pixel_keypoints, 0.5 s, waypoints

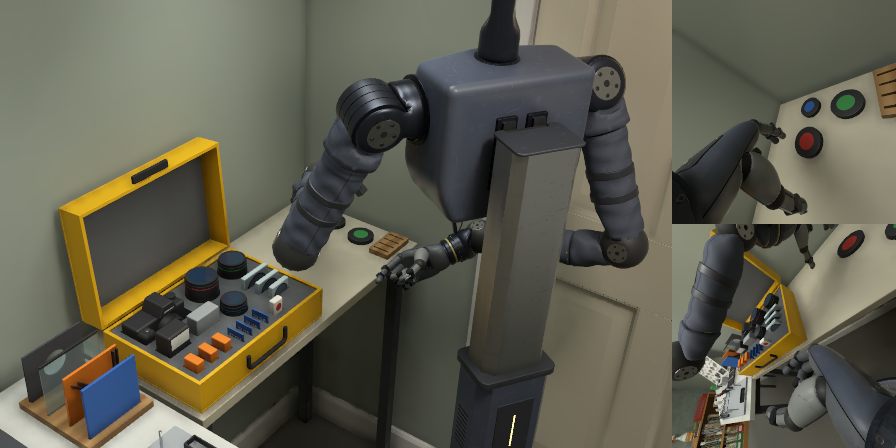R 118 116 1960, -61 48 -63, -69 8 72, 35, tips 15 12 124, 15 81 125, 7 44 74, -10 41 66, -21 39 59. L -66 -8 2263, -21 80 56, 2 58 -82, 91, tips 15 6 124, 24 -100 125, 6 -100 125, -10 -40 66, -21 -39 59. Base. Camera 1290, 3 -85 -53

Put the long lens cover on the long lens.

R585538500t500500500i500500500m500500500r500500500l500500500 L477439539479517538473484535t500500500m500500500r500500500l500500500 B500500500
